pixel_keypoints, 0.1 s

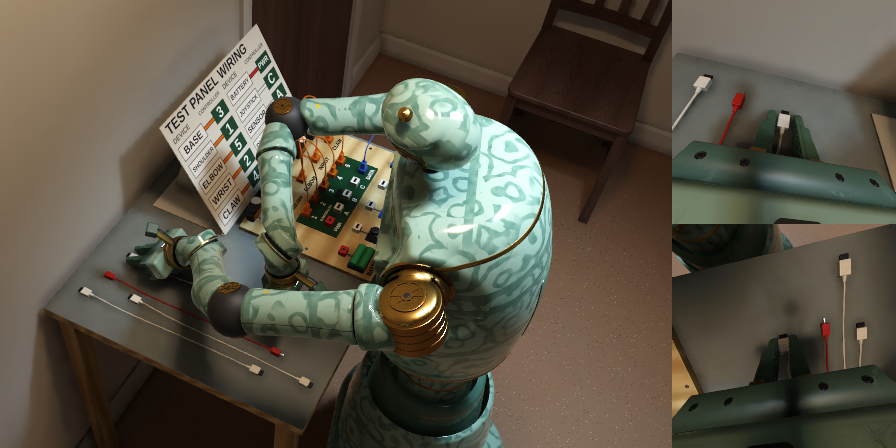R -92 186 1652, 7 70 71, -39 67 -63, 15. L -435 69 1759, -80 7 59, 41 -66 63, 23. Base. Camera 1433, 9 -65 -76

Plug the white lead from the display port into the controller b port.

R448576500456628497453639503 L339543502 B500500500
